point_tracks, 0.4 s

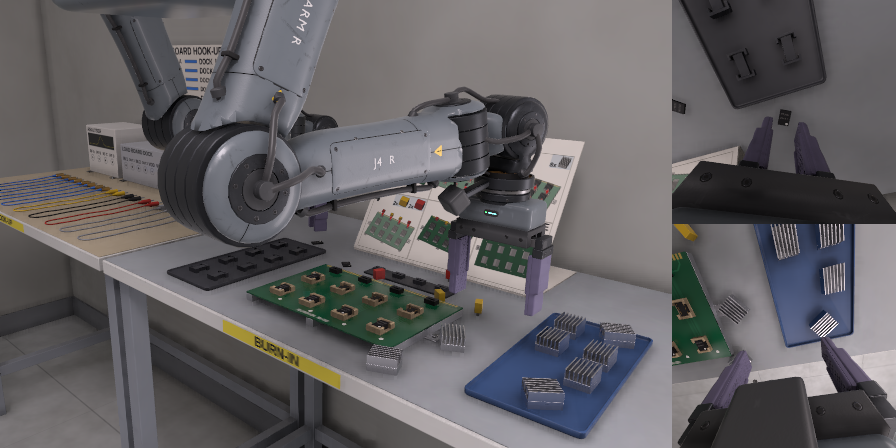R 200 86 753, -1 96 27, 74 19 -65, 94. L -42 -1 1348, -1 97 26, -33 -25 91, 30. Base. Camera 403, 1 -96 -26
0: (501.2, 198.5, 0.721)
1: (454.1, 279.9, 0.790)
2: (536.3, 303.5, 0.716)
10: (316.9, 170.0, 1.317)
11: (313.2, 219.8, 1.371)
12: (320.0, 225.3, 1.325)
base: (0.000, 0.000, 0.000)

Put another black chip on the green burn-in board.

0: (501.3, 198.6, 0.721)
1: (454.1, 280.0, 0.790)
2: (536.4, 303.7, 0.716)
10: (316.3, 176.5, 1.319)
11: (312.7, 225.8, 1.374)
12: (319.5, 231.6, 1.328)
